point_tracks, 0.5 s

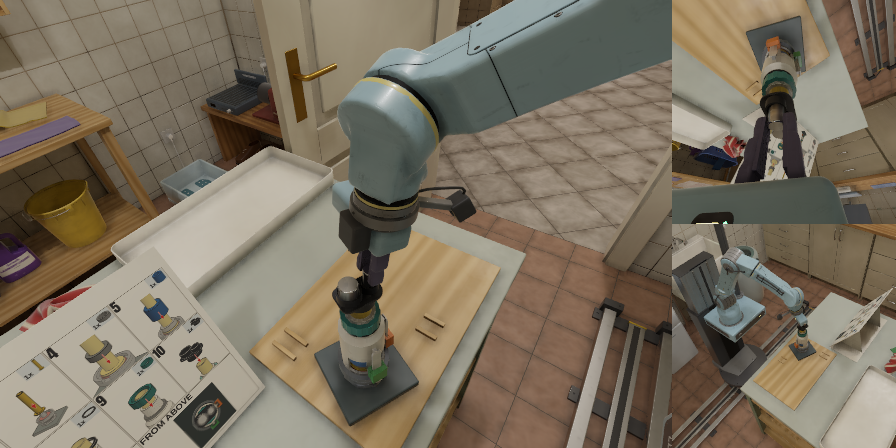R 45 57 417, -4 77 63, 45 58 -68, 16. Camera 603, -9 -73 -68
0: (385.5, 186.6, 0.341)
1: (364.9, 261.1, 0.430)
2: (380.7, 281.4, 0.405)

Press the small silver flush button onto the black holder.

0: (385.4, 190.0, 0.344)
1: (368.2, 267.7, 0.426)
2: (377.0, 279.0, 0.413)
